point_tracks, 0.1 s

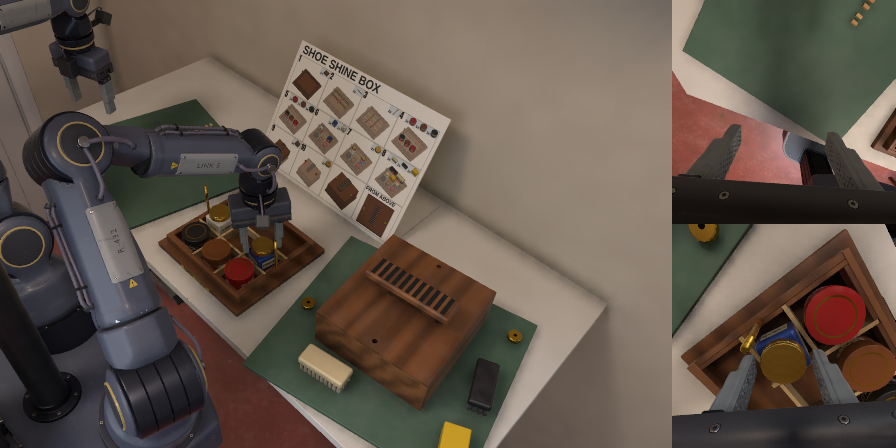R -146 37 1157, -5 70 71, -96 15 -22, 54. L -503 -255 1210, -6 70 71, 89 35 -28, 80. Base. Camera 1825, 5 -70 -71
0: (258.3, 197.3, 1.072)
1: (279.3, 238.9, 1.165)
2: (242.3, 244.9, 1.149)
10: (77.0, 46.3, 1.125)
11: (110.9, 106.7, 1.196)
12: (73.1, 92.5, 1.224)
base: (0.000, 0.000, 0.000)

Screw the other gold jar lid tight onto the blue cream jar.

0: (258.5, 194.9, 1.067)
1: (279.3, 236.3, 1.161)
2: (242.6, 243.6, 1.143)
10: (77.1, 46.3, 1.125)
11: (111.0, 106.8, 1.196)
12: (73.2, 92.6, 1.224)
